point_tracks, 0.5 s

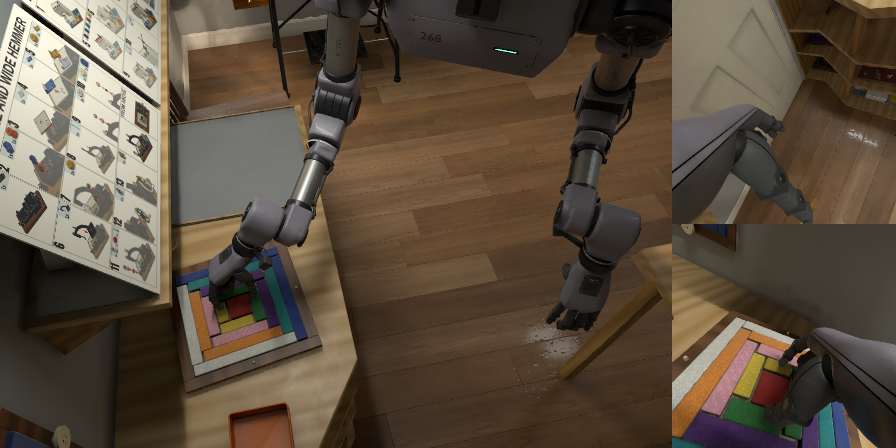R -225 167 1145, 12 74 66, -97 23 -7, 37, tips 15 11 124, 24 83 126, 5 44 74, -11 40 66, -27 38 59. L 467 145 1059, 15 22 96, 28 -94 17, 96, tips 15 12 123, 26 -105 124, 5 -106 125, -16 -106 122, -40 -102 103. Base. Camera 1881, -3 -57 -82
0: (220.1, 260.3, 1.066)
1: (247.2, 294.5, 1.147)
2: (222.0, 300.6, 1.143)
3: (0.015, 0.011, 0.124)
4: (0.024, 0.083, 0.126)
5: (0.005, 0.044, 0.074)
6: (-0.011, 0.040, 0.066)
7: (-0.027, 0.038, 0.059)
10: (578.7, 287.4, 0.943)
11: (566.2, 266.4, 1.069)
12: (554.7, 320.7, 1.049)
13: (0.015, 0.012, 0.123)
14: (0.026, -0.105, 0.124)
15: (0.005, -0.106, 0.125)
16: (-0.016, -0.106, 0.122)
17: (-0.040, -0.102, 0.103)
base: (0.000, 0.000, 0.000)

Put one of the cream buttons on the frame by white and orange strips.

0: (205.4, 243.4, 1.072)
1: (229.9, 281.3, 1.150)
2: (207.4, 283.3, 1.151)
3: (0.015, 0.014, 0.124)
4: (0.024, 0.077, 0.126)
5: (0.005, 0.043, 0.074)
